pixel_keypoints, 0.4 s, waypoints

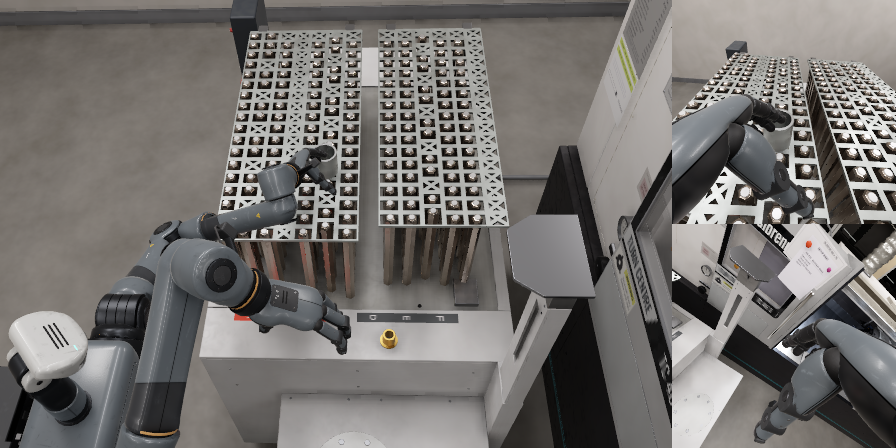R -50 157 991, 5 58 81, 100 0 -6, 96, tips 17 -13 122, 29 106 123, 6 107 125, -18 107 121. L -26 -128 1638, 65 30 70, 27 77 -58, 96, tips 17 13 122, 29 -106 123, 6 -107 125, -18 -107 121. Camera 1944, -5 -58 -81

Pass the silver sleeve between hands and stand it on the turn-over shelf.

R459594500 L446364540485411541470366539t500500500i500500500m500500500r500500500
